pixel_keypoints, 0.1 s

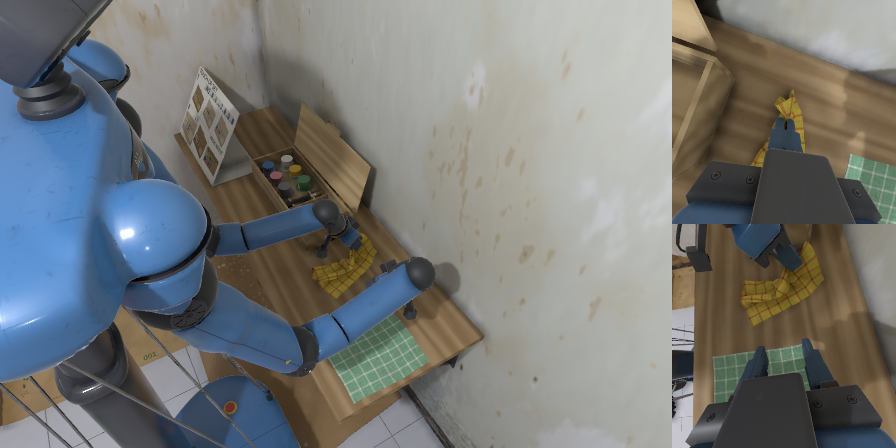R 116 155 1220, -30 20 93, 86 -36 35, 50. L 60 61 1378, 39 40 83, 63 54 -56, 2. Base. Camera 1900, -1 -71 -71

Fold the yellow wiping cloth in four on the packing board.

R561579500531593500553577500 L504507511518532513515529509
